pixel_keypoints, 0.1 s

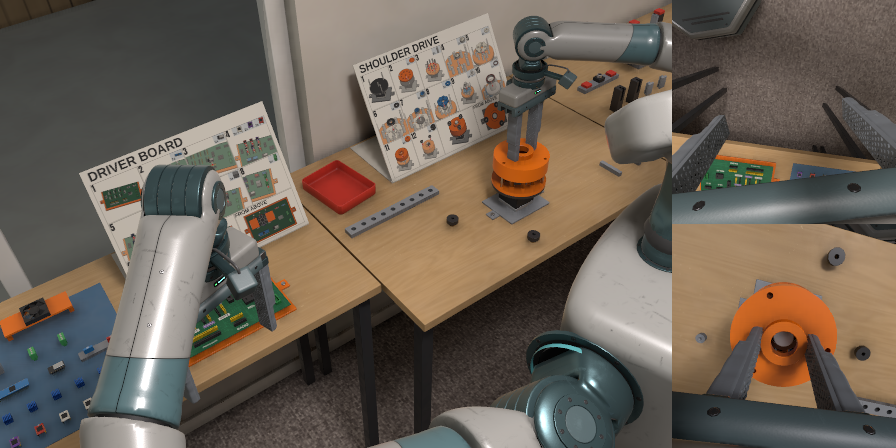R 409 -164 1478, 9 76 64, -78 46 -43, 49. L -136 167 865, 8 75 66, -63 55 -54, 128. Base. Camera 1046, -8 -74 -66

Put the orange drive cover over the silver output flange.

R688317501692381499674397502 L375598500 B500500500
